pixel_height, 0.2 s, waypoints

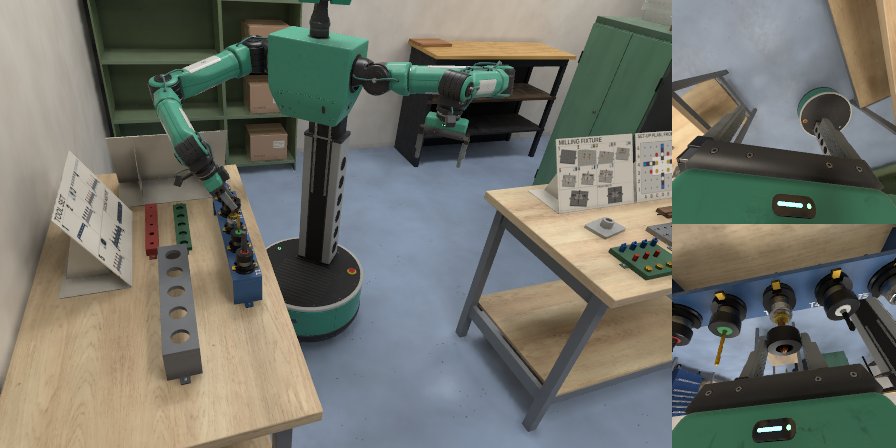R -264 755 1207, 48 86 17, -34 0 94, 49. L 343 536 1176, 0 100 0, -93 0 36, 110. Base. Camera 960, 5 56 83, 100 -9 0

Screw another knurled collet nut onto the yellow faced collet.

R231208175500500500490 L437157424500500500500 B500500500
